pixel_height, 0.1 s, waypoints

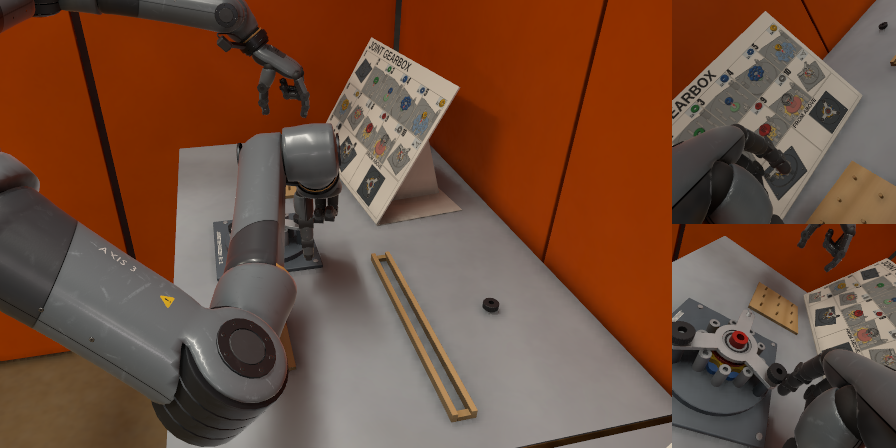R -39 484 768, 0 100 0, 8 0 100, 58, tips 17 -6 123, 28 93 126, 6 44 75, -13 40 67. L -109 396 1133, 0 100 0, -100 0 7, 45, tips 16 -4 124, 27 -88 125, 6 -44 75, -13 -41 67. Base. Camera 559, 0 52 85, 100 0 0

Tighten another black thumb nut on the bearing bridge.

R309233075500500500501t500500500i500503499m500500500r500500500 L284108163499500500499t500500500i500500500m500500500r500500500 B500500500
